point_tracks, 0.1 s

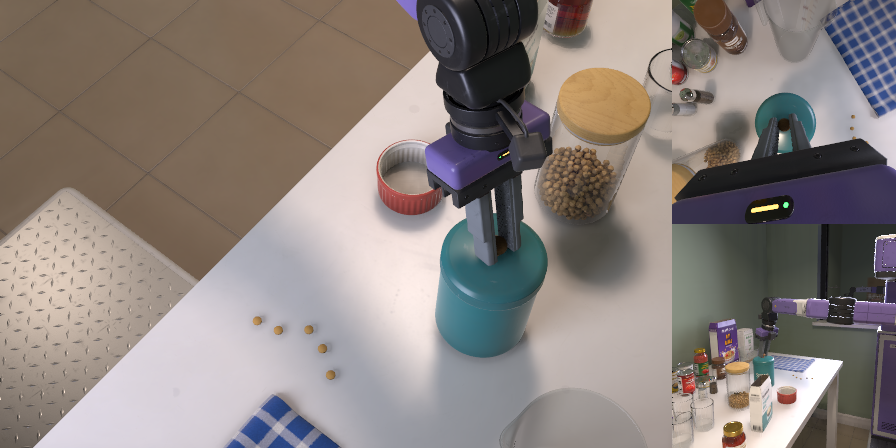R 164 19 846, 19 72 66, -84 48 -28, 19. Camera 891, -4 -55 -84
0: (488.0, 149.1, 0.767)
1: (511.7, 232.5, 0.852)
2: (481.2, 251.3, 0.841)

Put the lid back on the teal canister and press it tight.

0: (486.8, 153.0, 0.772)
1: (503.2, 240.1, 0.854)
2: (487.8, 249.6, 0.849)
